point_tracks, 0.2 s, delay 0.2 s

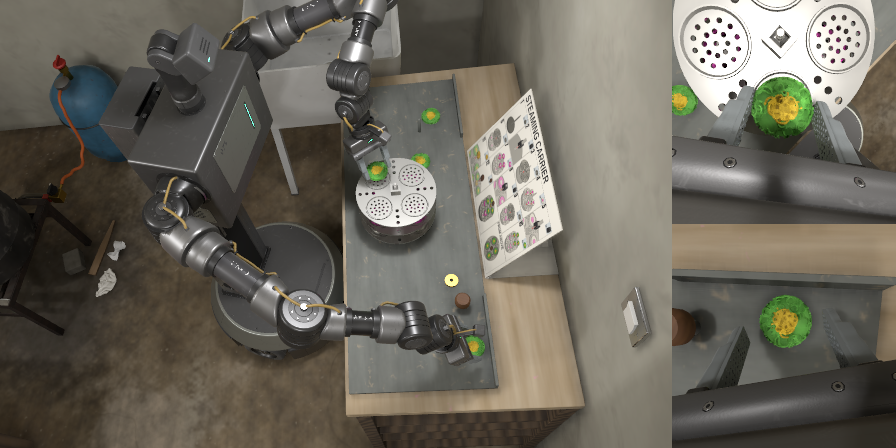R 332 298 1450, 59 26 76, 28 83 -49, 72. L 109 -148 1558, 31 70 65, -85 51 -14, 57. Camera 1506, -14 -47 -87
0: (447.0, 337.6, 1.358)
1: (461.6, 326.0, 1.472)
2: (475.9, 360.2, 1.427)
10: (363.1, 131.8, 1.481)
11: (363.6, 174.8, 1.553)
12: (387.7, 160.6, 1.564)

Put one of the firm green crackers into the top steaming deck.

0: (450.0, 339.0, 1.377)
1: (464.1, 327.3, 1.491)
2: (478.4, 361.2, 1.446)
10: (363.5, 136.2, 1.496)
11: (364.8, 178.0, 1.569)
12: (386.9, 164.9, 1.579)
